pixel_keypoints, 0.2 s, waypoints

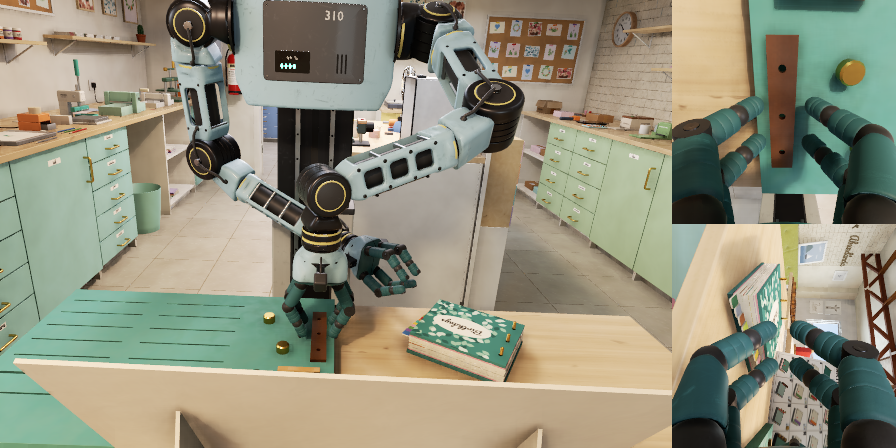R 128 101 845, 72 37 -58, 14 -91 -40, 9, tips 18 -13 131, 19 13 131, -19 13 131, -19 -13 131. L -28 158 735, -5 94 34, -100 -4 -3, 32, tips 18 24 131, 19 -24 131, -19 -24 131, -19 24 131. Base. Camera 441, 4 -94 -33

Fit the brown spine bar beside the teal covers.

R520541500567593501570568499t500500500i500500500m500500500r500500500 L485550502464652501500654502t500500500i500499500m500499500r500501500 B500500500
